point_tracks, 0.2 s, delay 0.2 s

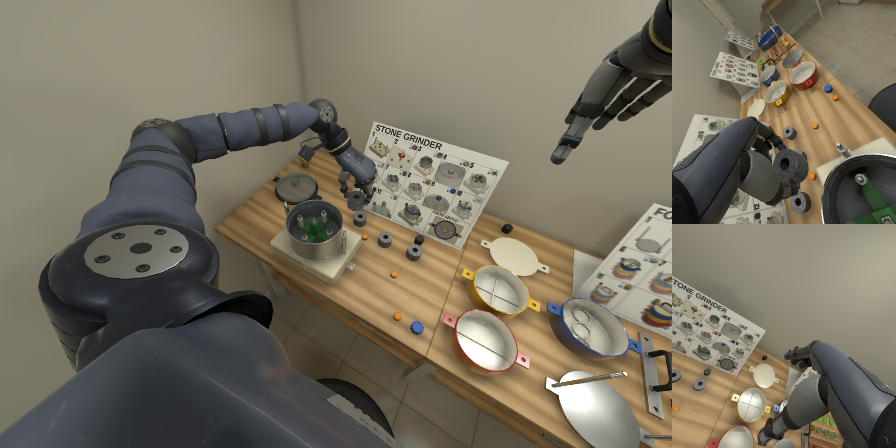R 319 -122 342, 0 62 78, 64 -60 48, 96, tips 15 -12 123, 21 106 124, 4 106 125, -13 107 122, -28 104 102. L 54 -72 674, 0 62 78, -89 -35 28, 25, tips 15 -20 124, 16 -74 125, 6 -45 63, -10 -42 56, -22 -42 51. Base. Head 40 52. Camera 710, 0 -62 -78
0: (657.9, 24.2, 0.248)
1: (560.0, 153.3, 0.315)
2: (577.0, 116.5, 0.370)
3: (0.015, -0.012, 0.123)
4: (0.021, 0.106, 0.124)
5: (0.004, 0.106, 0.125)
6: (-0.013, 0.107, 0.122)
7: (-0.028, 0.104, 0.102)
10: (358.3, 159.9, 0.580)
11: (347.6, 193.7, 0.681)
12: (362.8, 199.1, 0.668)
13: (0.015, -0.020, 0.124)
14: (0.016, -0.074, 0.125)
15: (0.006, -0.045, 0.063)
16: (-0.010, -0.042, 0.056)
17: (-0.022, -0.042, 0.051)
base: (0.000, 0.000, 0.000)
head: (0.698, 0.900)

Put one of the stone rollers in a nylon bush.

0: (657.8, 24.2, 0.248)
1: (560.0, 153.4, 0.315)
2: (577.1, 116.5, 0.370)
10: (330.9, 154.6, 0.591)
11: (326.7, 189.6, 0.689)
12: (336.1, 193.3, 0.680)
13: (0.016, -0.037, 0.121)
14: (0.017, -0.056, 0.121)
16: (-0.011, -0.042, 0.056)
17: (-0.021, -0.041, 0.052)
head: (0.697, 0.900)
